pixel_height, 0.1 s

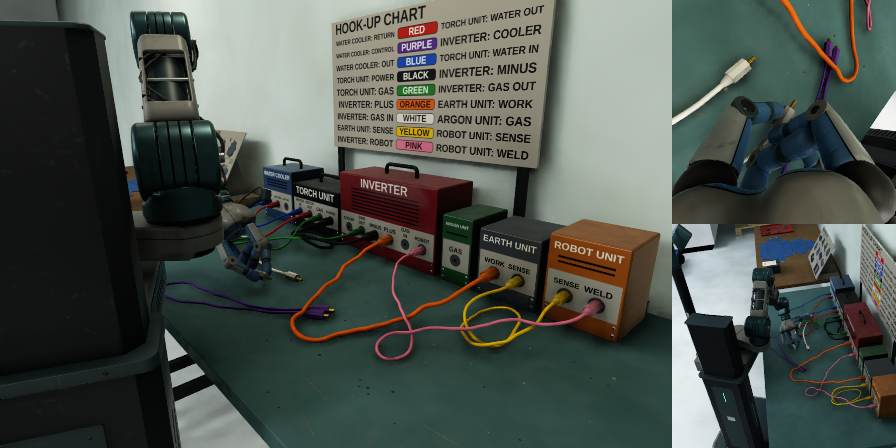R -168 347 844, 52 77 -38, -58 0 -81, 12, tips 0 -14 158, -12 0 129, 0 17 157, 24 0 97. Base. Camera 391, -1 28 96, 100 2 0

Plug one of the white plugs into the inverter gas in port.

R274274037496489492488t500508496i500500500m500489495r500500502
